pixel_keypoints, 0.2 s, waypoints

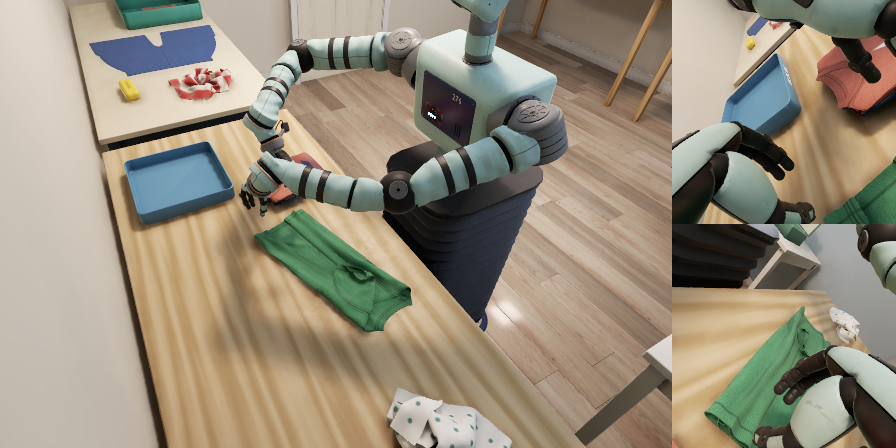R -124 -100 1172, -1 72 69, 68 51 -52, 33, tips 13 16 104, 18 62 105, 3 62 105. L -210 -41 1113, -1 72 69, 71 49 -50, 34, tips 13 -16 104, 18 -62 105, 3 -63 105. Base. Camera 851, 1 -72 -69

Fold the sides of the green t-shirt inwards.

R452396506448442508462458504t500500500i500500500m500501500 L416425508428487505414471509t500500500i500500501m500500499 B500500500
